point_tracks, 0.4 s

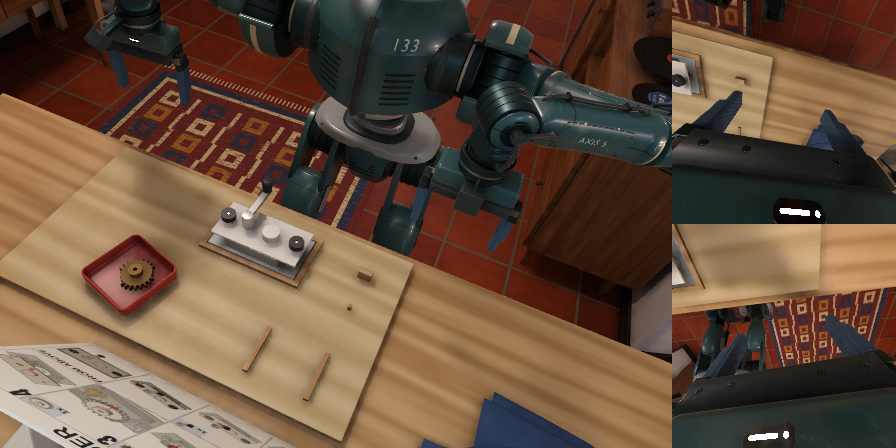R -322 -240 885, -11 63 77, -95 -29 11, 110. L 177 4 745, -11 63 77, 91 37 -17, 110. Base. Camera 737, 11 -63 -77
0: (139.7, 23.8, 0.792)
1: (186.6, 96.9, 0.878)
2: (119.9, 77.6, 0.892)
10: (480.7, 168.5, 0.653)
11: (495.7, 242.3, 0.734)
12: (412.7, 210.0, 0.756)
base: (0.000, 0.000, 0.000)

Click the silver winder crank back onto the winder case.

done
